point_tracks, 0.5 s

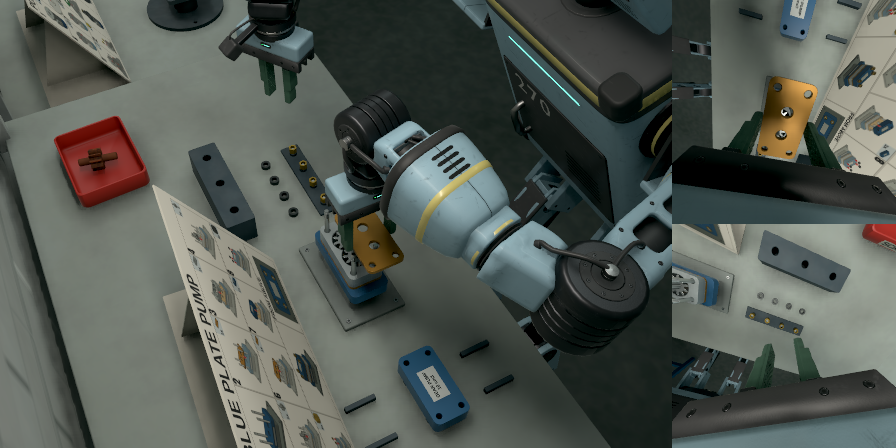R -91 -218 1150, 2 62 79, -86 -39 32, 28. L 46 12 1002, 1 61 79, -89 36 -27, 58. Base. Camera 992, -1 -61 -79
0: (272.9, 28.0, 1.056)
1: (291.6, 94.3, 1.142)
2: (266.8, 84.6, 1.158)
10: (369.7, 175.2, 0.908)
11: (343.2, 241.7, 0.992)
12: (391.6, 221.7, 1.013)
base: (0.000, 0.000, 0.000)

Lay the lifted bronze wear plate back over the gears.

0: (259.1, 12.9, 1.098)
1: (272.3, 81.2, 1.180)
2: (259.8, 64.9, 1.206)
10: (350.8, 160.7, 0.958)
11: (330.0, 223.9, 1.044)
12: (370.4, 207.6, 1.062)
